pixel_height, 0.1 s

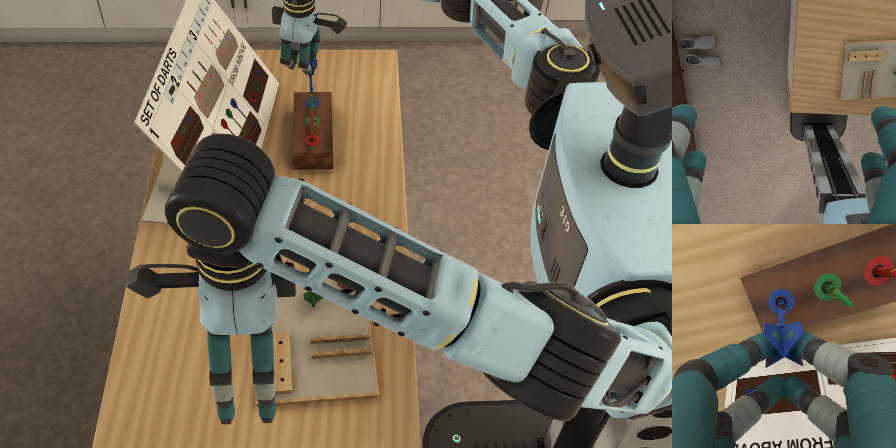R -80 1039 1259, -2 100 3, -28 2 -96, 1, tips 18 -9 130, 19 8 131, -19 5 130, -19 -6 130. L -89 669 395, 0 100 0, -3 0 100, 112, tips 19 66 131, 19 -66 131, -19 -66 131, -19 66 131. Base. Camera 1194, -1 78 63, 100 1 0

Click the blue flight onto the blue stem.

R300066147500500500499t500512495i502480489m500485492r500516491 L248345526500500500500 B500500500
